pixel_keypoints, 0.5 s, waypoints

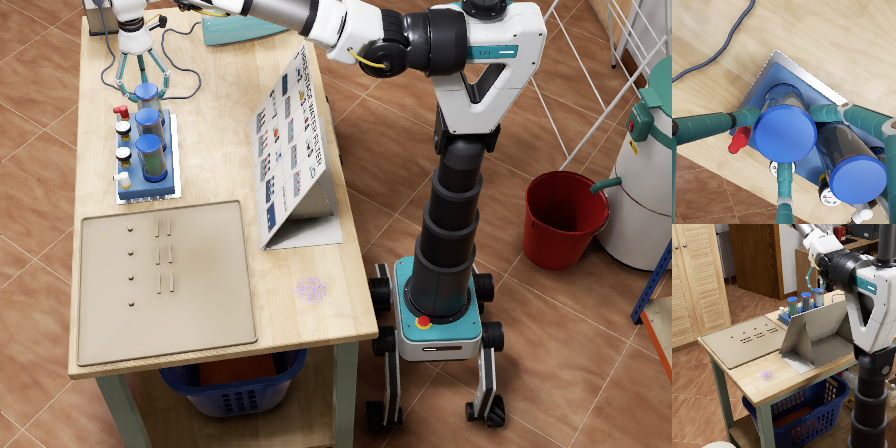R -467 -327 2059, -1 62 78, 24 76 -60, 52, tips 0 -31 199, 29 16 199, -28 17 199. Base. Camera 2414, 1 -62 -78

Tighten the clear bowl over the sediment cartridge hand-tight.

R303245500322295494301308505t500521495i472486491m525483492 B500500500
